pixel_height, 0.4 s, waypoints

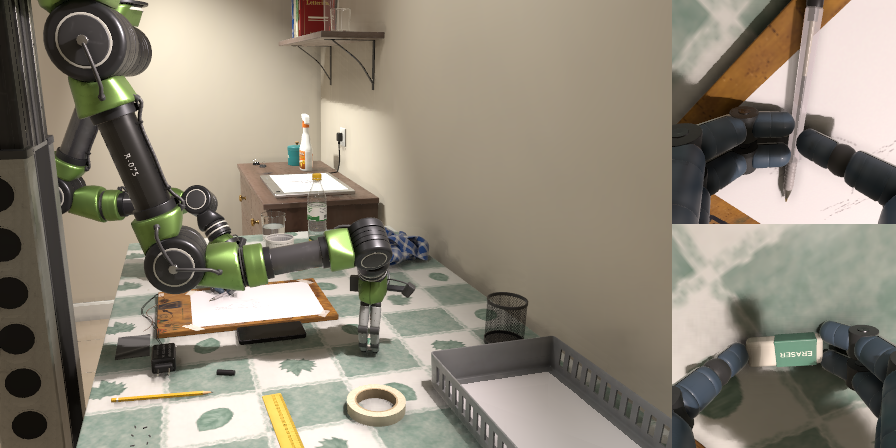R 76 535 1083, 0 100 0, -18 0 -98, 51, tips 0 -34 146, 12 34 147, -12 34 146. L -272 539 1331, -1 100 0, 84 0 -54, 2, tips 0 17 128, 12 -2 130, -12 -2 130. Camera 552, 0 26 97, 100 0 0

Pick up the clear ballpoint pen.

R343307070511481492485t500506499i500495500m500495499 L249253106484522480498t500497499i500502499m500502499
